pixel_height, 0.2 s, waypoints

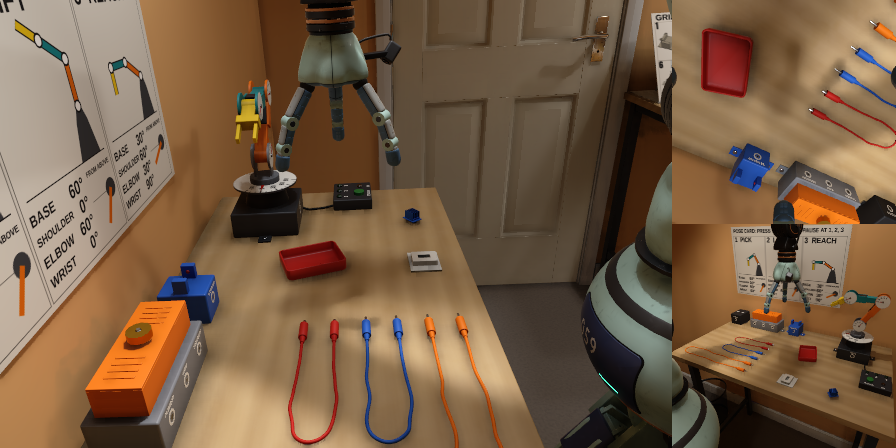R -10 209 670, 0 100 0, -1 0 -100, 142, tips 0 -82 147, 71 41 147, -71 41 147. Base. Camera 433, -3 43 90, 100 6 0

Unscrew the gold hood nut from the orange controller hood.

R337148224500500500500 B501513505
